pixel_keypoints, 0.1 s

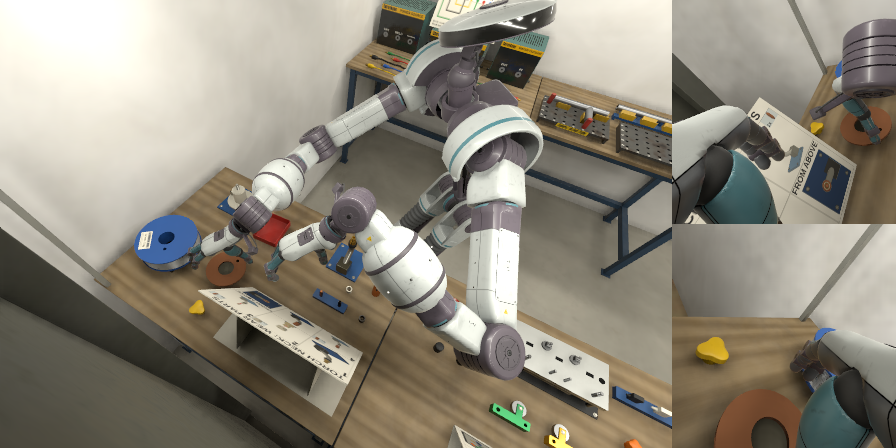R -372 128 1026, -11 60 79, -98 4 -17, 119, tips 22 -26 144, 30 143 146, 6 143 147. L -96 108 814, -9 60 79, 95 -19 25, 112, tips 22 8 153, 30 -124 155, 6 -124 154. Base. Camera 1000, 6 -59 -80

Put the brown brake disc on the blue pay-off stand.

R381528507t500500500i500500500m500500500 L462522500t500500500i500500500m500500500 B500500500
